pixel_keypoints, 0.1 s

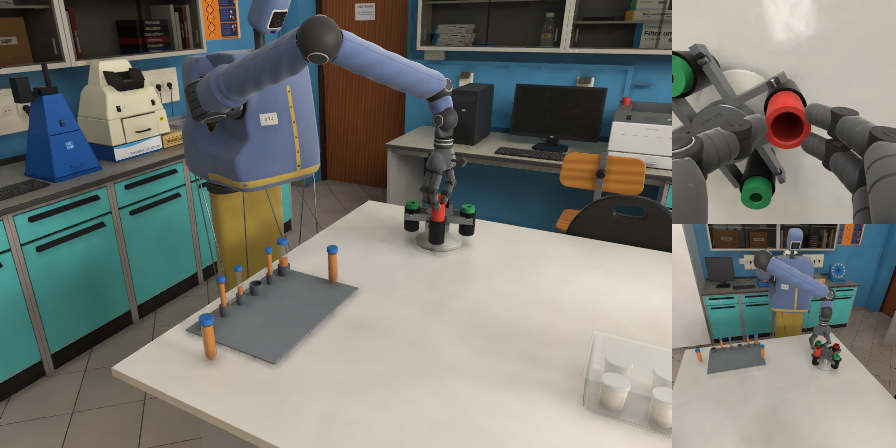R 334 -75 1691, 0 93 36, -71 25 -65, 32, tips 0 -27 175, 15 28 178, -15 27 178. Base. Camera 1666, -2 -93 -38

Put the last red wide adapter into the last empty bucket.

R603421505604473502598477508t500523491i500480494m500482495 B500500500
